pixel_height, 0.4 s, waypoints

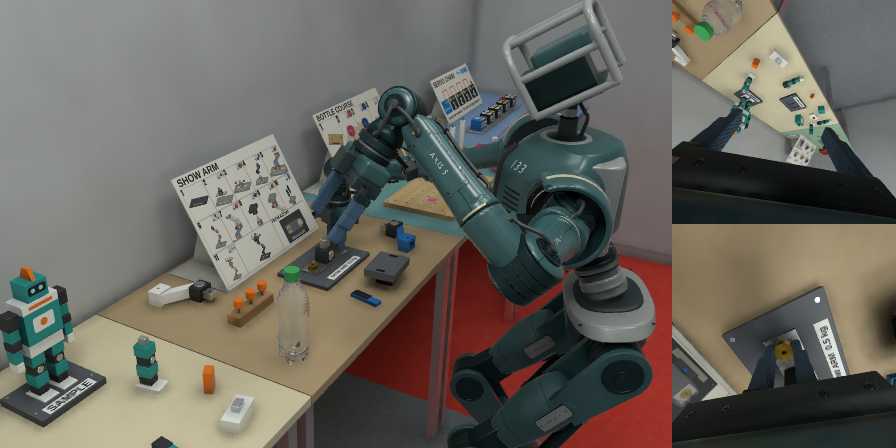R 2 825 1659, -2 100 -1, 74 1 -68, 23. L -14 456 1010, -55 82 -14, 24 0 -97, 110. Base. Camera 861, 0 42 91, 100 0 0

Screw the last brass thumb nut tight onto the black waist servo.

R336244036500498499513 L327218405500500499500 B500500500
